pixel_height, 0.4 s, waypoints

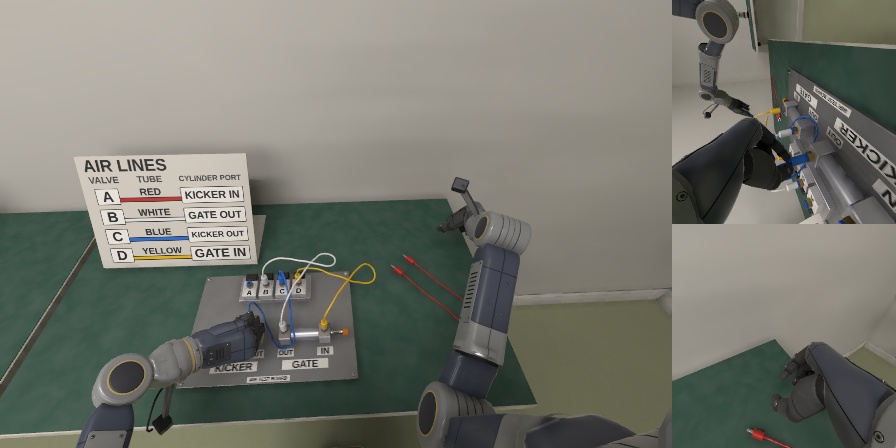R 272 544 504, -39 82 42, 73 0 68, 14, tips 15 26 124, 15 67 126, 6 44 74, -10 40 66, -21 39 59. L -179 607 270, 6 61 79, -100 0 7, 0, tips 13 -38 124, 16 -55 126, 6 -44 71, -10 -41 63, -22 -39 57. Base. Camera 696, 0 74 68, 100 0 0

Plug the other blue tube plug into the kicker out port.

R445222151500500500501t500500500i500500500m500499499l499500500 L250327078499500500500t503497499i500503499m500500499r500500500l501499499 B500500500
